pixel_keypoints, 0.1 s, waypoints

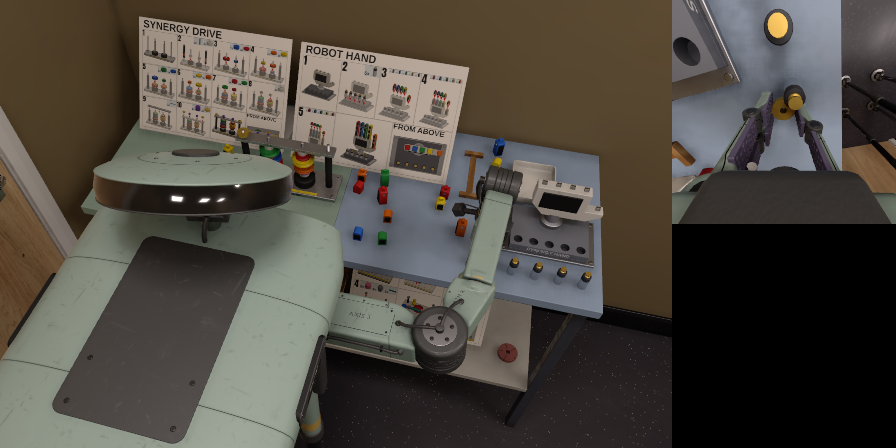R 335 72 1404, 0 61 79, -48 69 -54, 27. Base. Camera 1175, 0 -61 -79

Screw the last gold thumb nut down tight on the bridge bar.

R651494496643536491640546502 B500499500
